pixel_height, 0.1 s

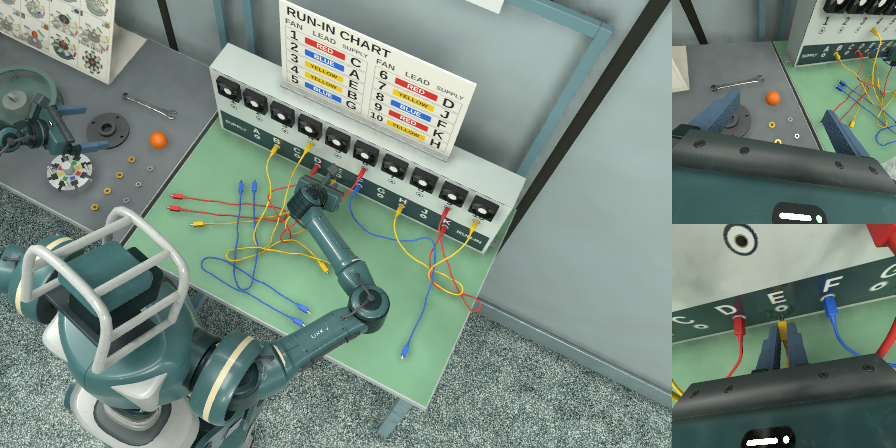R 52 1534 833, 33 71 63, 89 0 -46, 11. L -529 1383 898, 70 53 48, 57 0 -82, 110. Base. Camera 1593, 4 90 43, 100 -4 0

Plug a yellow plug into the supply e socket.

R331184059500500500489 L091126210 B500500500
